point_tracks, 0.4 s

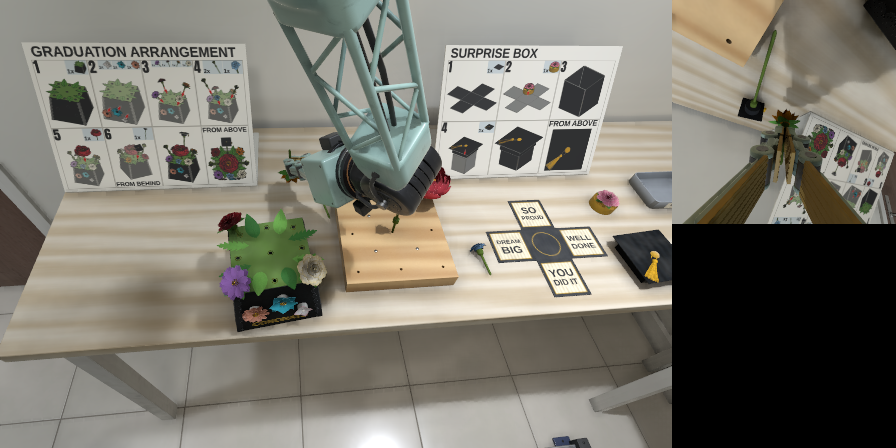R -86 -124 801, -52 -17 84, -80 44 -41, 3. Base. Camera 671, 6 -60 -80
0: (321.8, 166.8, 0.700)
1: (298.8, 162.3, 0.806)
2: (289.4, 166.4, 0.796)
base: (0.000, 0.000, 0.000)

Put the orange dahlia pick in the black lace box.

0: (316.5, 155.8, 0.680)
1: (291.9, 155.1, 0.785)
2: (283.7, 158.7, 0.777)
